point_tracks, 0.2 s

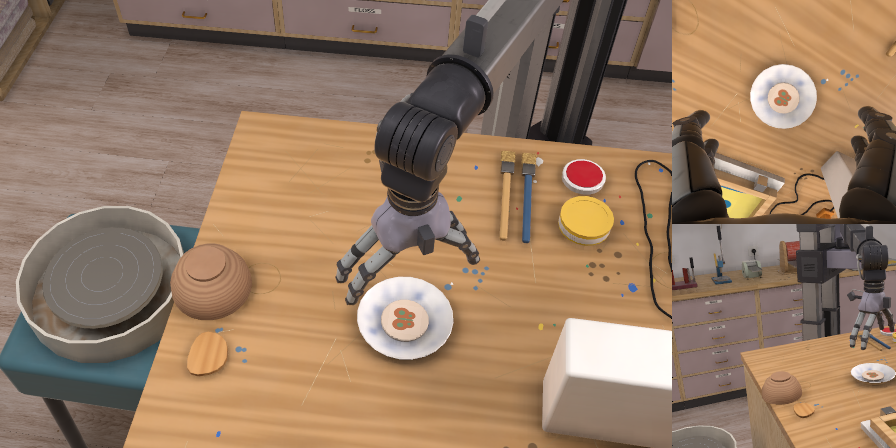R 96 61 1051, 4 61 79, 94 -29 18, 126, tips 18 -87 138, 18 87 139, -18 87 139, -18 -87 139. Camera 1007, -4 -61 -79
0: (410.5, 212.3, 0.957)
1: (356.0, 285.0, 1.038)
2: (456.7, 251.9, 1.065)
3: (0.018, -0.087, 0.138)
4: (0.018, 0.087, 0.139)
5: (-0.018, 0.087, 0.139)
6: (-0.018, -0.087, 0.139)

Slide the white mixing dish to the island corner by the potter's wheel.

0: (409.6, 226.7, 0.980)
1: (356.4, 296.7, 1.061)
2: (454.9, 264.1, 1.088)
4: (0.018, 0.087, 0.138)
5: (-0.018, 0.087, 0.138)
6: (-0.018, -0.087, 0.138)
